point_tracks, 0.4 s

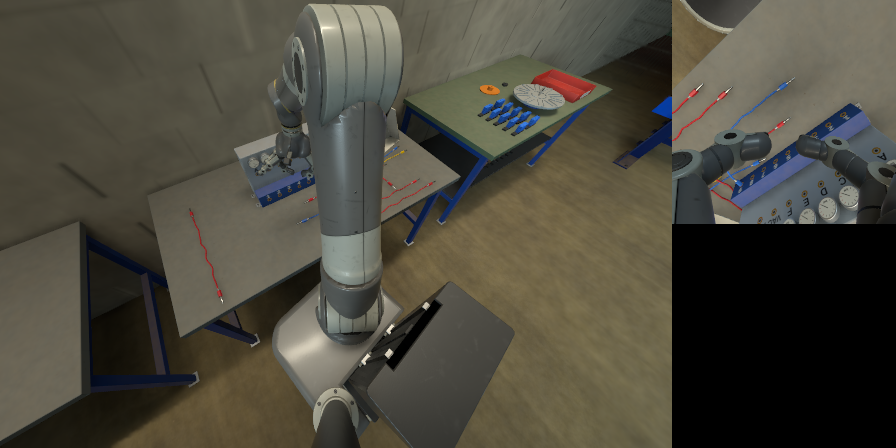R -138 -180 810, -5 54 84, -99 -16 4, 23, tips 0 -24 158, 30 125 157, 0 22 160, -30 122 159. Base. Head -44 57. Camera 1698, 0 -55 -83
0: (293.4, 145.7, 0.710)
1: (302.6, 174.1, 0.809)
2: (291.1, 172.3, 0.811)
3: (0.000, -0.024, 0.158)
4: (0.030, 0.125, 0.157)
5: (0.000, 0.022, 0.160)
6: (-0.030, 0.122, 0.159)
base: (0.000, 0.000, 0.000)
head: (-0.772, 0.986)

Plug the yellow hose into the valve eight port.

0: (293.2, 145.6, 0.711)
1: (302.5, 174.1, 0.811)
2: (290.9, 172.3, 0.813)
3: (0.000, -0.025, 0.158)
6: (-0.030, 0.125, 0.157)
base: (0.001, 0.000, -0.059)
